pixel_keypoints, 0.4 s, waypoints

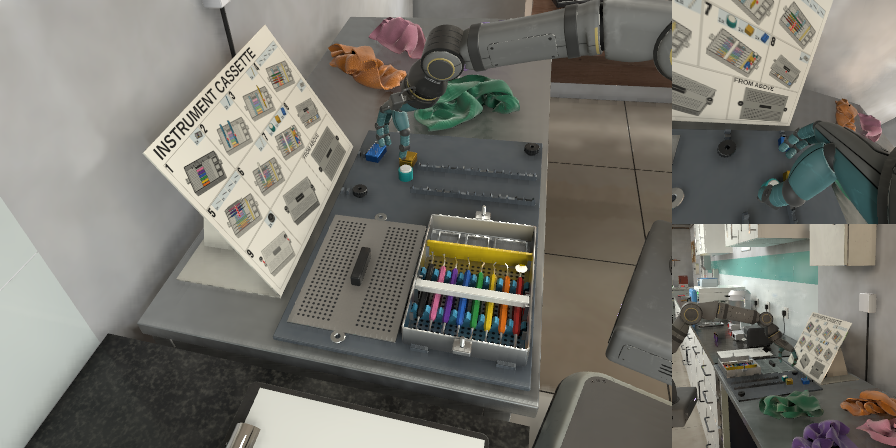R 104 -140 966, 0 85 53, -45 -47 76, 50, tips 13 8 104, 18 71 105, 3 71 105. Base. Camera 642, -11 -74 -67

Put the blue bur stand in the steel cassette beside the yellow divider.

R553266544543368554542344549t500500500i500500500m500500500 B500500500
